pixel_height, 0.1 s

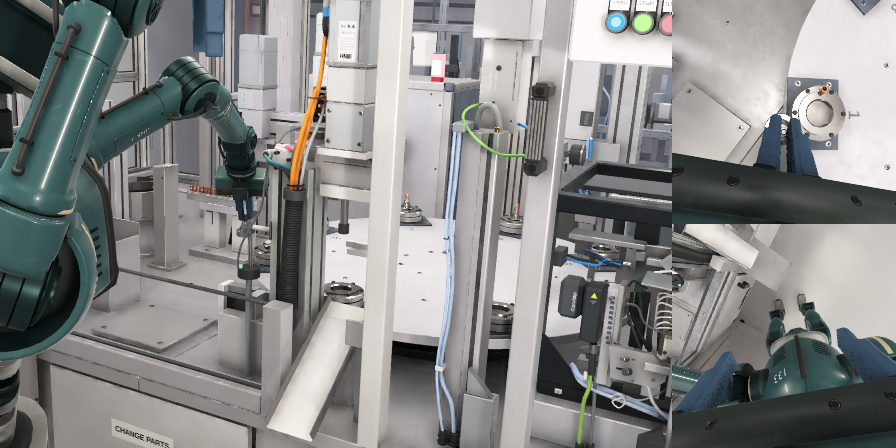R -166 39 1047, 0 100 0, 29 0 -96, 110. L -188 435 1729, 3 89 46, 100 0 -5, 8. Camera 696, 1 25 97, 100 -4 0

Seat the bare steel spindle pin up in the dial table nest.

R206044657 L265215254500512499492
